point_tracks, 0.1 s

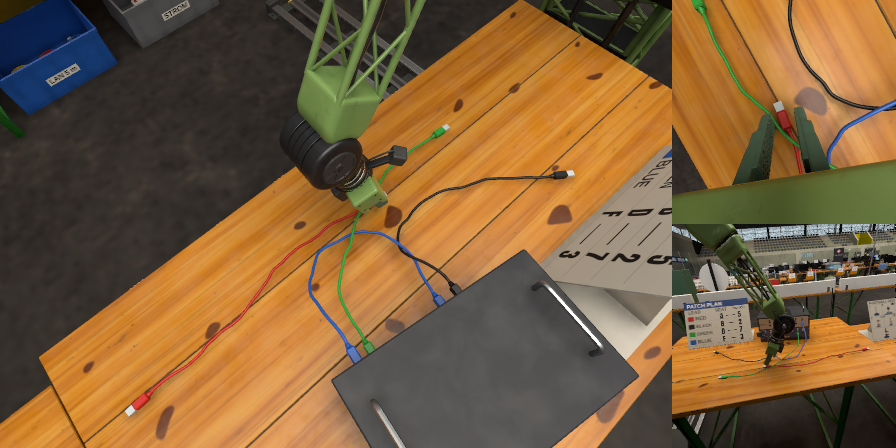R 80 -54 790, 42 21 88, 43 81 -40, 27. Base. Camera 726, -4 -42 -91
0: (353.2, 174.4, 0.684)
1: (371.5, 184.8, 0.799)
2: (383.2, 204.3, 0.780)
base: (0.000, 0.000, 0.000)

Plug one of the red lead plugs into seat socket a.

0: (369.6, 165.6, 0.695)
1: (385.4, 177.1, 0.811)
2: (397.2, 196.1, 0.792)
